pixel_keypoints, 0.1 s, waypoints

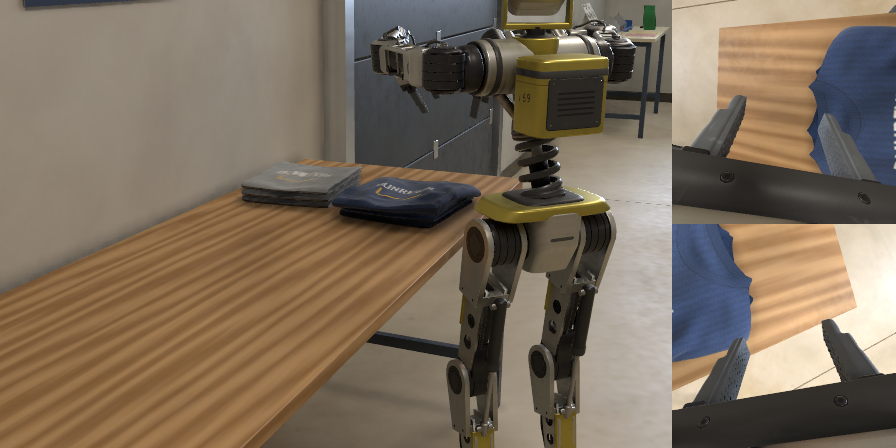R 401 -329 2396, -6 68 73, 50 -61 61, 70. L 272 -353 2480, 50 78 37, -50 61 -61, 70. Base. Camera 1457, -1 -96 -29

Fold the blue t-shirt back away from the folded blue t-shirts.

R649280502635345502648319502 L573273502586338502599313502 B500500500
